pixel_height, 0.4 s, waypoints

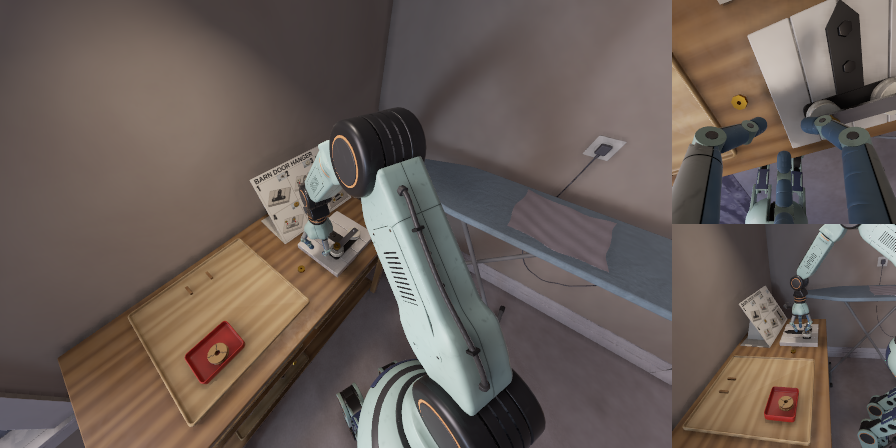R -58 675 481, 0 100 0, 100 0 1, 45, tips 0 -30 147, 26 15 147, -26 15 146. Base. Camera 790, 0 75 66, 100 0 0

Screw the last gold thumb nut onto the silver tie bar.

R307250112500446500500t500499500i500500500m500500500 B500500500
